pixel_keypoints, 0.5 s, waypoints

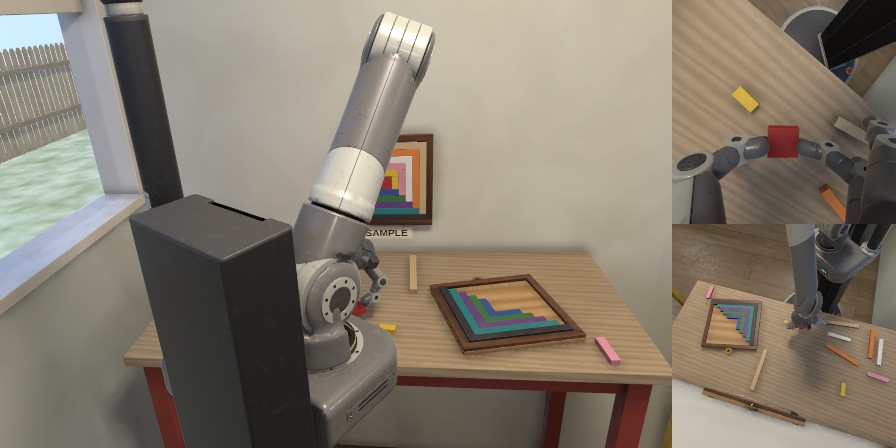R 45 198 1195, 5 97 25, -90 15 -41, 31, tips 0 -30 158, 30 107 170, 0 25 160, -30 105 170. Base. Camera 1573, -6 -91 -40

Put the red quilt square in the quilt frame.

R575544503578615495563612518t500502499i500500500m500496498r500500500 B500500500
